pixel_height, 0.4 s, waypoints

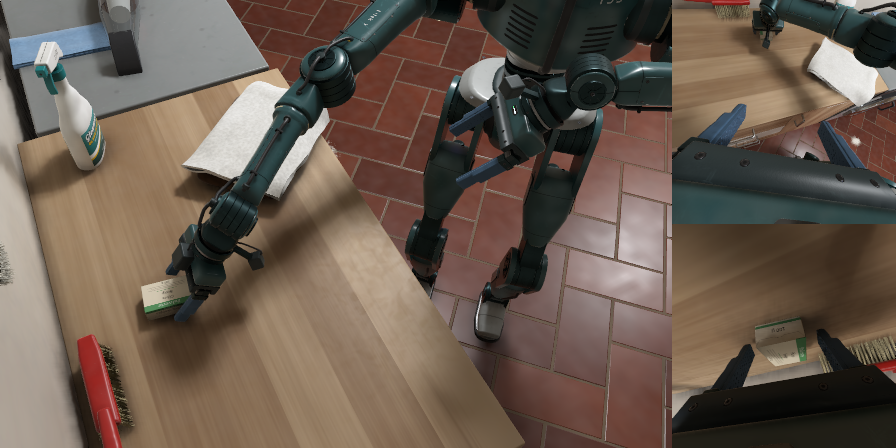R -261 915 530, -55 81 -19, 31 -1 -95, 88. L 210 675 643, -71 71 2, 2 0 100, 101. Camera 940, 2 80 60, 100 -2 0

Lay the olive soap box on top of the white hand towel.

R177291025500500500493 L461153266500499500500
